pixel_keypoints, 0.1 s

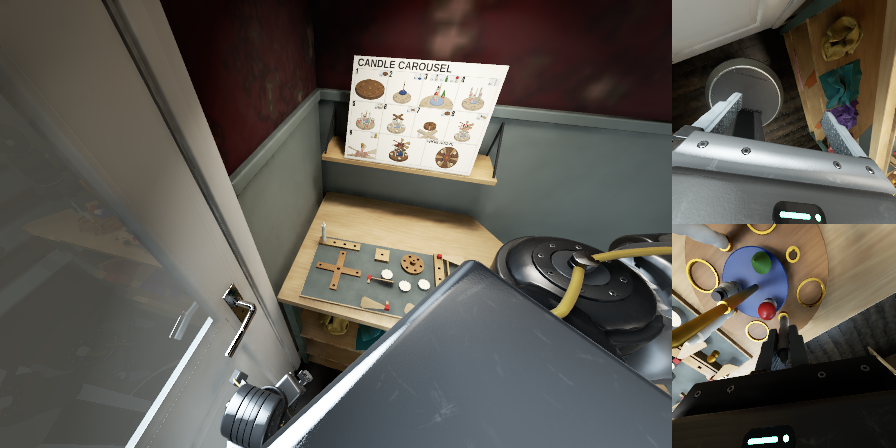R 568 252 645, 0 69 73, 79 44 -42, 15. L -111 405 561, 9 49 87, 72 -64 28, 110. Base. Head -38 47. Camera 746, 0 -69 -73

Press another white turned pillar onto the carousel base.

R739609511703637504712643514 L435770500 B500500500
